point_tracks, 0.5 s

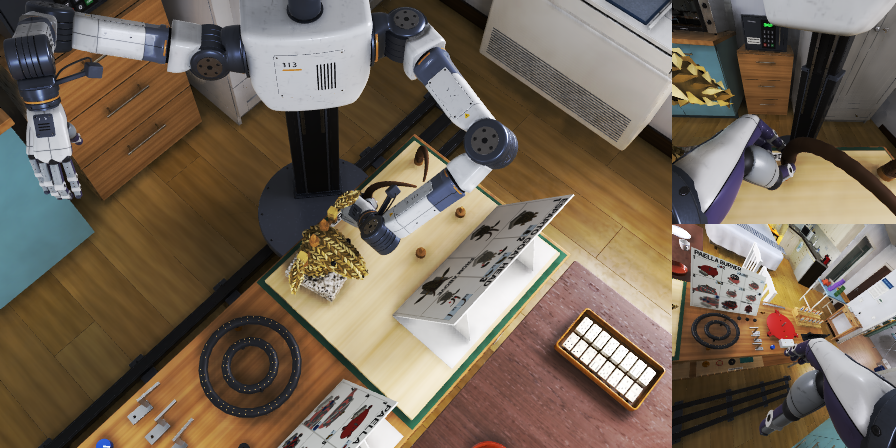R -495 -110 1296, 1 43 90, 10 90 -43, 96, tips 15 -12 123, 21 106 124, 4 106 125, -13 107 122, -28 104 102. L 79 -67 1760, 32 -18 93, 87 43 -22, 4, tips 15 -32 124, 16 -58 126, 7 -44 64, -10 -41 57, -22 -41 52. Base. Camera 1636, -1 -43 -90
0: (50.4, 130.4, 1.187)
1: (76.9, 139.5, 1.321)
2: (73.1, 191.9, 1.271)
3: (0.015, -0.012, 0.123)
4: (0.021, 0.106, 0.124)
5: (0.004, 0.106, 0.125)
6: (-0.013, 0.107, 0.122)
7: (-0.028, 0.104, 0.102)
10: (351.6, 204.2, 1.649)
11: (369.4, 199.1, 1.758)
12: (361.3, 195.1, 1.763)
13: (0.015, -0.032, 0.124)
14: (0.016, -0.058, 0.126)
15: (0.007, -0.044, 0.064)
16: (-0.010, -0.041, 0.057)
17: (-0.022, -0.041, 0.052)
base: (0.000, 0.000, 0.000)

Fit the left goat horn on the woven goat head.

0: (50.4, 130.6, 1.187)
1: (76.9, 139.6, 1.321)
2: (73.1, 192.0, 1.271)
10: (363.6, 200.1, 1.634)
11: (385.4, 198.8, 1.738)
12: (379.5, 194.1, 1.744)
13: (0.018, -0.056, 0.115)
14: (0.021, -0.034, 0.115)
15: (0.007, -0.044, 0.063)
16: (-0.011, -0.042, 0.056)
17: (-0.022, -0.042, 0.051)
